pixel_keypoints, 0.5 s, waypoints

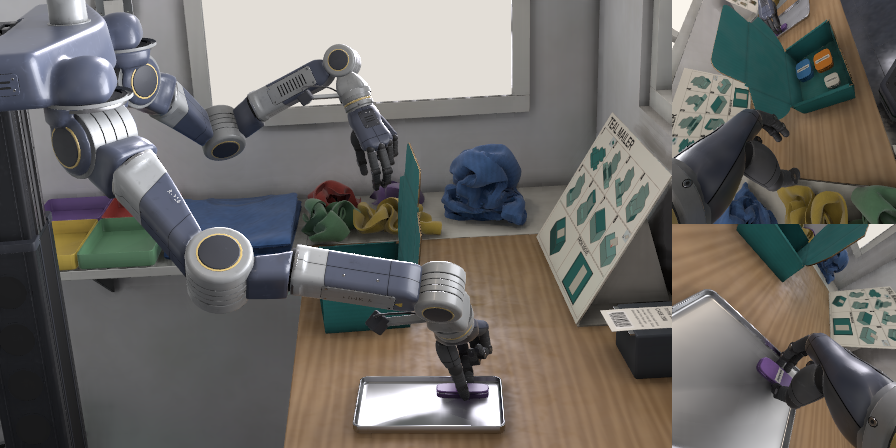R 195 245 1591, 27 91 31, 10 -35 93, 24, tips 15 27 124, 24 66 125, 6 66 125, -10 41 65, -21 39 59. L 73 -97 2104, 11 85 52, -44 -43 79, 51, tips 15 -13 124, 24 -80 125, 6 -80 125, -10 -40 67, -22 -39 59. Base. Camera 810, -6 -94 -34

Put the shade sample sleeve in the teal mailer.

R607623497626733502625720493t501514496i499493498m500494498r500500494l501501496 L529348500526416501544439499t499501500i500501500m500500500r500500500l501500500 B500500500
